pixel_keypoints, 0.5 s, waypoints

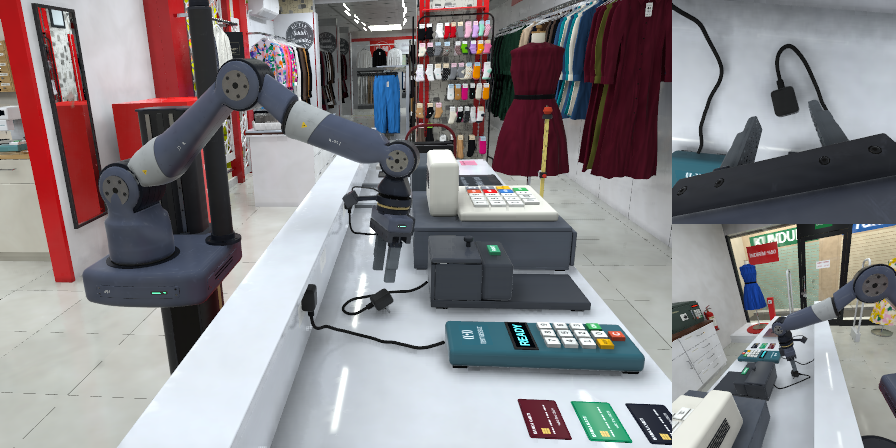R 96 92 1044, -11 96 25, -25 -27 93, 58. Camera 482, -4 -96 -29

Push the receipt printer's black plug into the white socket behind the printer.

R549523514546617519535597508
